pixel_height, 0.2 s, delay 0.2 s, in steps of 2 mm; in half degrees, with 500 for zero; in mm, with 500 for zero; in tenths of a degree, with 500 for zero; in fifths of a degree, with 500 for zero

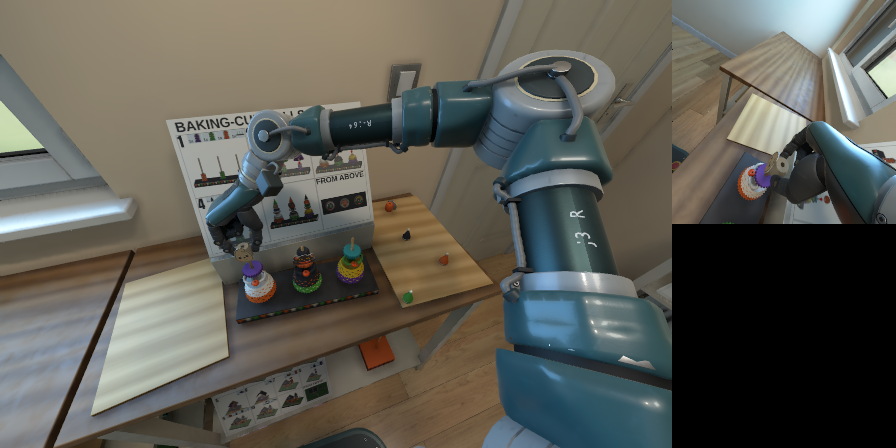R -180 331 284, 3 99 -10, -97 1 -22, 13, tips 15 26 124, 15 65 126, 7 44 67, -10 42 59, -21 41 54. Base. Head -14 43. Camera 1281, 0 69 73, 100 0 0

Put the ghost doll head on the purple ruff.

R244250471500500500487t500505499i500495499m500500500r500499500l500500500 B500500500
